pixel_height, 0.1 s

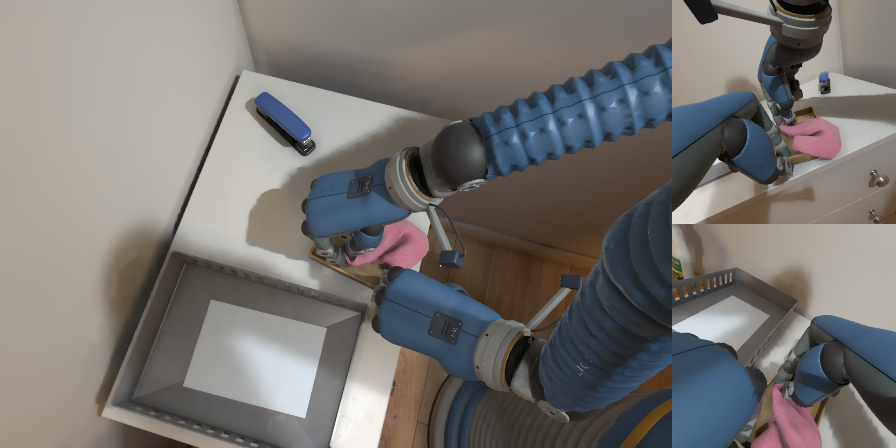R 10 785 202, -1 98 -18, -99 2 14, 0, tips 14 66 196, 35 78 199, 11 72 101, -19 69 90. L 111 786 141, -12 95 30, 93 21 -30, 0, tips 27 -62 198, 30 -88 200, 11 -72 102, -19 -69 90. Camera 817, 0 95 31, 100 0 0

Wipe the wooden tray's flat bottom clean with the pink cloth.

R336262032500500501500t514521494i500480491m500500500r500500500 L399288031500500500500t503493498i501508498m500500500r500500500
